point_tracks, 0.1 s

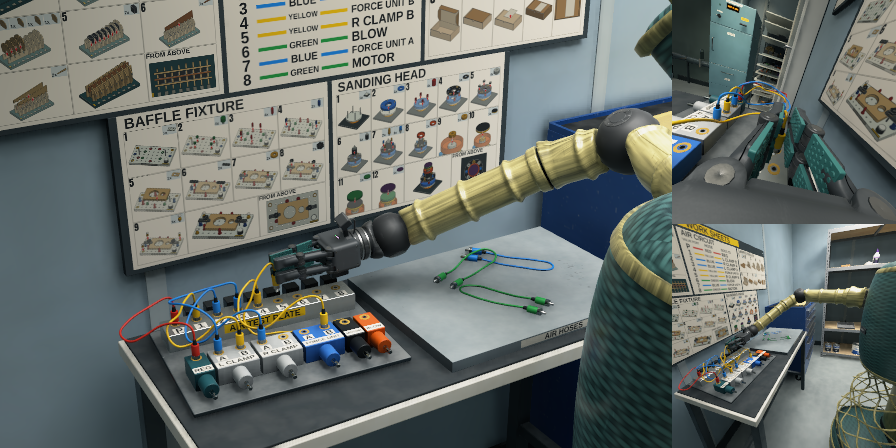R -102 79 1817, -90 25 -35, -42 -36 83, 13. Base. Camera 931, -2 -91 -41
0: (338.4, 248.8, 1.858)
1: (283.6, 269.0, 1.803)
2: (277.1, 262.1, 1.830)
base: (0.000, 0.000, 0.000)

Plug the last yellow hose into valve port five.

0: (338.3, 251.1, 1.865)
1: (282.4, 269.9, 1.816)
2: (278.5, 265.6, 1.833)
